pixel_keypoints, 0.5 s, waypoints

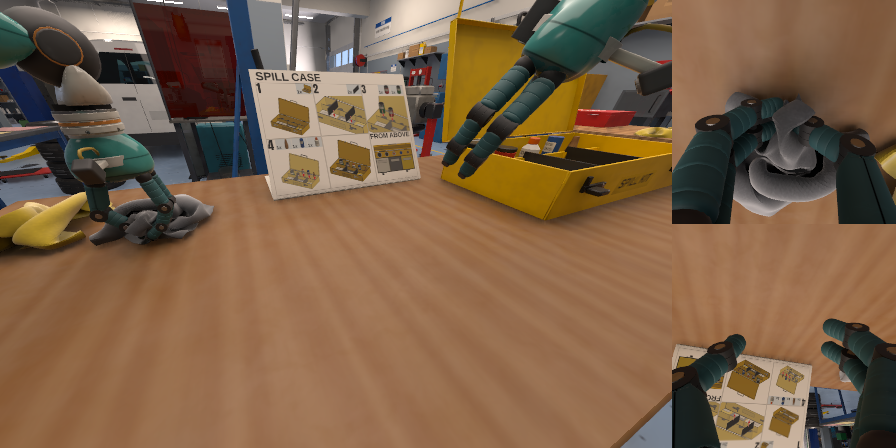R 173 -88 278, -30 63 71, -71 35 -61, 70, tips 0 -44 146, 12 43 147, -12 43 147. L -310 9 369, 2 86 51, -92 21 -33, 0, tips 0 9 143, 12 -8 145, -12 -8 145. Base. Head 0 30. Camera 1065, 0 -87 -50

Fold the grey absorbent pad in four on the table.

R740214501649385505623402495t500500500i500500500m500500500 L265360444301483456313480452t500490496i500510497m500507497 B500500500
